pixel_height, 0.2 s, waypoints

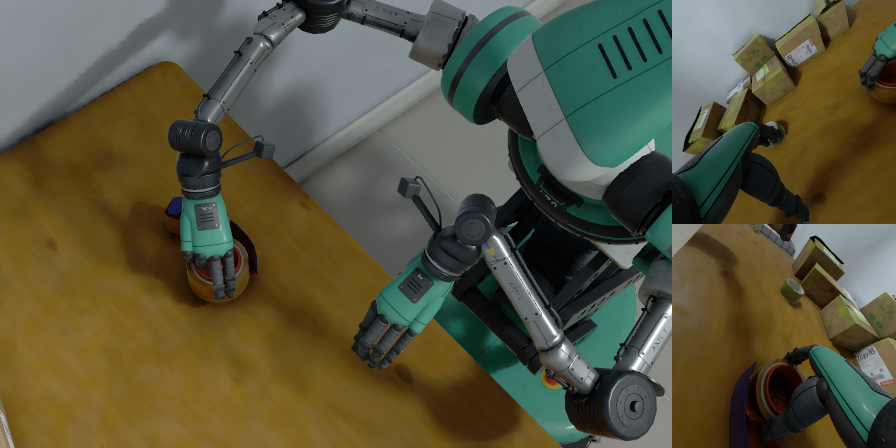R -78 1406 796, 0 100 0, 21 0 -98, 94, tips 15 -7 124, 24 101 125, 6 101 126, -10 42 56, -22 41 51. L 177 1290 640, 0 100 0, 75 0 67, 96, tips 15 12 123, 21 -106 124, 4 -106 125, -13 -107 122, -28 -104 102. Camera 1459, 6 85 53, 100 -8 0

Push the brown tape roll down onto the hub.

R218261051500500500485t500518502i499490502m500492501r500499501l500500500 L390323169
